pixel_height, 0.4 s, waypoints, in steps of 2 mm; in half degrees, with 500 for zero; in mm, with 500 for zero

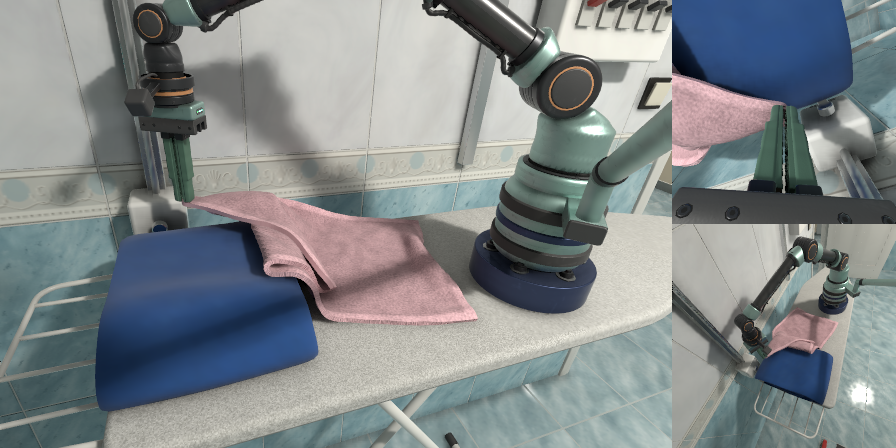R -222 257 559, 1 100 0, -99 1 15, 2. Camera 1244, 2 47 88, 100 -5 0

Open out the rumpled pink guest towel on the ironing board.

R180197490500503500498
